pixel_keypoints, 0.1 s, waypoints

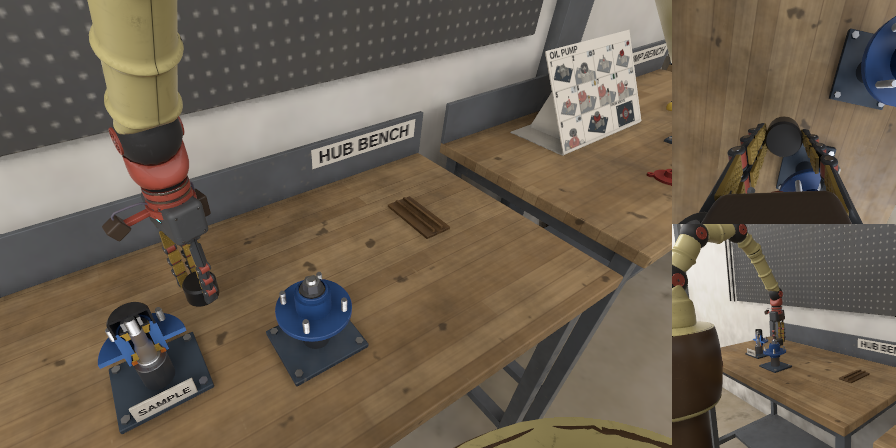R -234 99 681, 2 78 63, 72 43 -55, 54. Base. Camera 595, -2 -79 -62

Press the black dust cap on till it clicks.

R372468432378545436399573441 B500500500
